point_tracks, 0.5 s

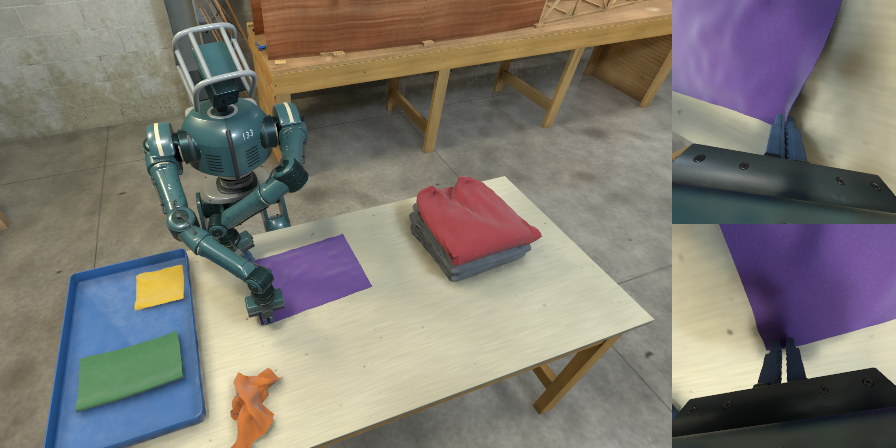R -215 306 1293, 0 71 70, 95 -22 23, 8. L -305 132 1456, 37 61 70, -88 47 5, 2. Base. Camera 1938, 0 -71 -70
0: (263.0, 297.1, 1.209)
1: (263.2, 320.1, 1.290)
2: (271.9, 317.7, 1.296)
10: (231.9, 240.5, 1.371)
11: (247.4, 261.2, 1.457)
12: (252.8, 258.3, 1.455)
base: (0.000, 0.000, 0.000)

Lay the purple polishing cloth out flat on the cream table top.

0: (260.9, 289.9, 1.182)
1: (258.1, 315.2, 1.260)
2: (273.9, 310.8, 1.271)
10: (231.9, 240.6, 1.371)
11: (247.7, 261.2, 1.456)
12: (252.6, 258.5, 1.455)
